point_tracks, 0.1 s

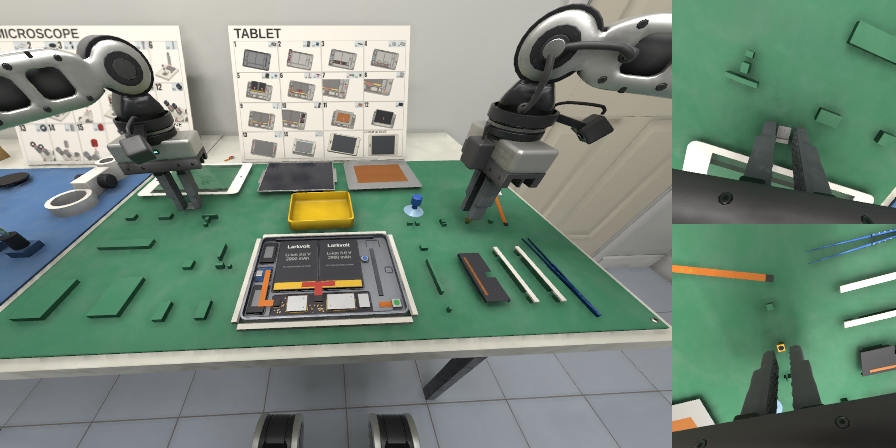R 226 -27 369, 0 75 66, 2 66 -75, 13. L -276 -41 420, 0 75 66, -98 12 -14, 17. Base. Head 0 41. Camera 259, 0 -75 -66
0: (509.5, 133.0, 0.290)
1: (467.3, 201.0, 0.382)
2: (477.0, 213.2, 0.357)
10: (153.3, 136.3, 0.341)
11: (176.9, 202.0, 0.417)
12: (198.0, 199.8, 0.422)
base: (0.000, 0.000, 0.000)
head: (0.000, 0.722)

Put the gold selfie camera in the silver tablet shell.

0: (507.8, 134.8, 0.292)
1: (466.2, 202.0, 0.384)
2: (475.8, 214.1, 0.359)
10: (153.7, 136.8, 0.341)
11: (177.2, 202.4, 0.417)
12: (198.3, 200.2, 0.422)
